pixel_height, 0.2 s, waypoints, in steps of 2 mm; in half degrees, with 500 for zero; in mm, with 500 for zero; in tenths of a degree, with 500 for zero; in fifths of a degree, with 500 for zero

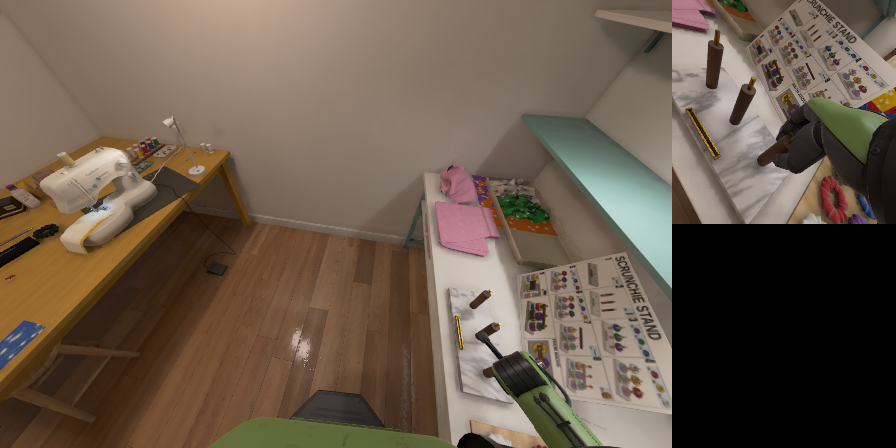R 451 715 114, -1 100 0, 97 1 25, 17, tips 15 31 124, 24 64 125, 6 62 124, -10 43 56. Base. Head 5 48. Camera 1582, 0 74 67, 100 0 0

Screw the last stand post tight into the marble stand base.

R502368433500518500485t501511497i499494498m500495498r500500500 B500500500 E500501
